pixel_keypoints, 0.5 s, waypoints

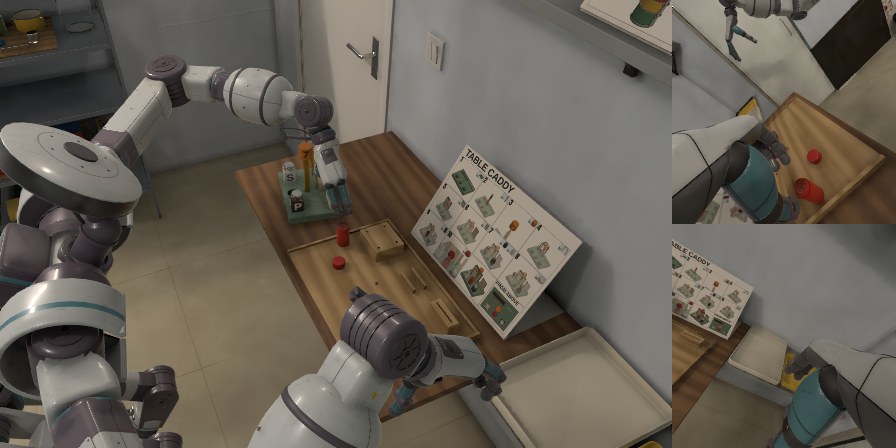R 163 266 880, 0 74 67, 96 -19 21, 119, tips 21 -14 152, 30 130 154, 6 130 155. L 5 -54 1522, 20 74 64, -32 -57 76, 49, tips 22 -23 153, 33 -93 155, 9 -93 154. Camera 1122, 0 -74 -67

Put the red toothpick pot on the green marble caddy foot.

R614685500t500500500i500500500m500500500 L494433507501474508510497504t500500500i500500500
